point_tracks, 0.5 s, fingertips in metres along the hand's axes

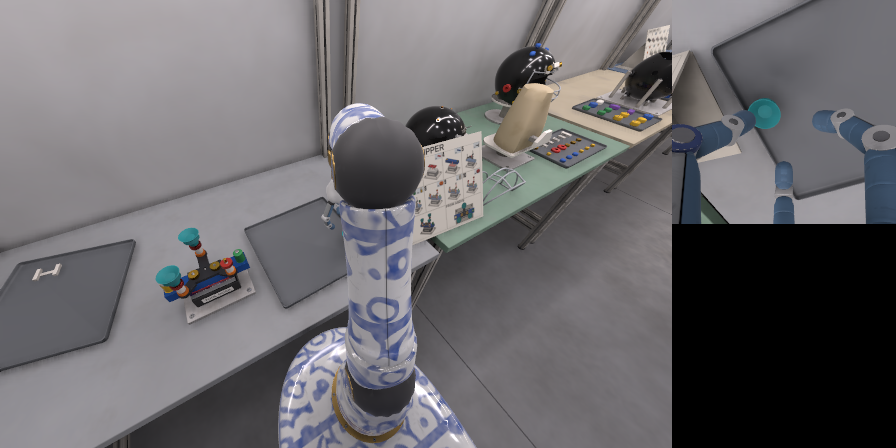R 18 -14 743, 0 69 72, -94 -25 23, 58, tips 0 -37 146, 32 19 146, -32 19 146. Base. Head -30 47. Camera 657, 0 -68 -73
0: (341.8, 186.1, 0.657)
1: (353.5, 221.5, 0.734)
2: (328.7, 215.1, 0.753)
3 thumb: (0.000, -0.037, 0.146)
4 index: (0.032, 0.019, 0.146)
5 middle: (-0.032, 0.019, 0.146)
base: (0.000, 0.000, 0.000)
head: (-0.524, 0.819)

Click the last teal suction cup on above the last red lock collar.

0: (350.6, 199.8, 0.710)
1: (359.7, 232.6, 0.785)
2: (338.1, 223.5, 0.811)
5 middle: (-0.032, 0.019, 0.147)
